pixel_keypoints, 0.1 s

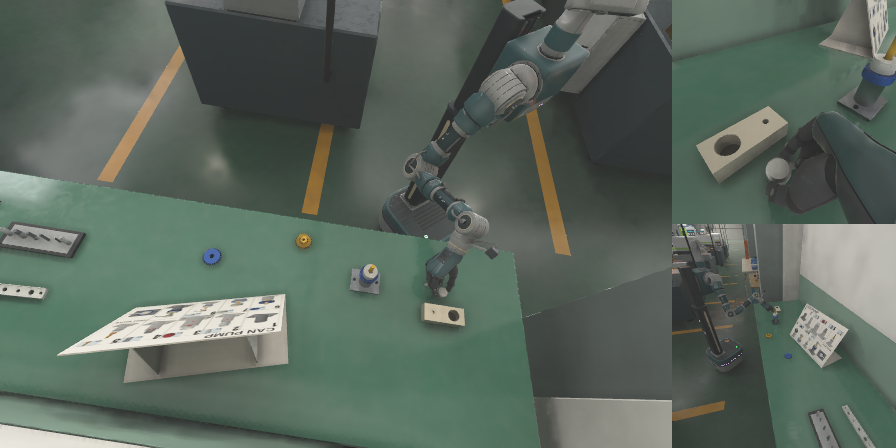R 326 206 973, 14 84 52, -92 30 -24, 16, tips 15 24 125, 15 68 126, 7 44 74, -10 40 66, -22 39 60. Base. Camera 1753, 8 -47 -88

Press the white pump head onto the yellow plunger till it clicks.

R606553500607596498601600502t500503499i501494499m500500500r500500500l500500500 B500500500
